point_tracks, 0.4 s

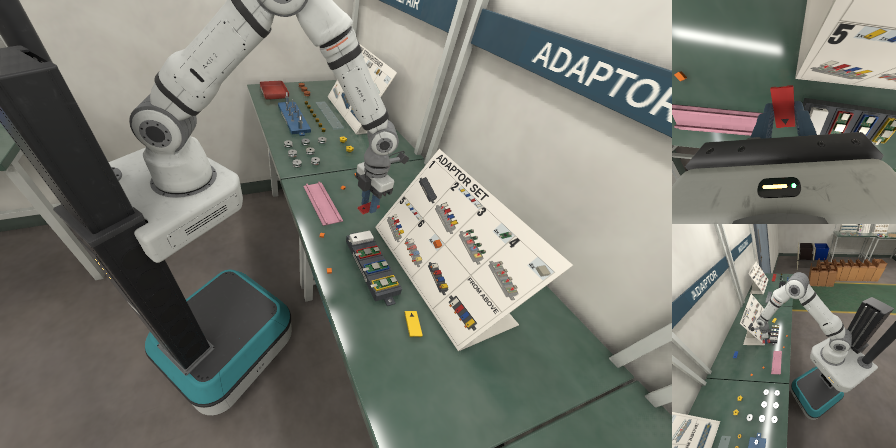R 100 -57 908, -7 70 71, 54 62 -57, 29. Base. Camera 1480, 7 -71 -70
0: (374.7, 170.9, 0.823)
1: (363.3, 199.2, 0.922)
2: (373.2, 208.8, 0.894)
base: (0.000, 0.000, 0.000)

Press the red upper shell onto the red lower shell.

0: (375.9, 199.3, 0.756)
1: (367.3, 229.6, 0.847)
2: (370.5, 234.6, 0.834)
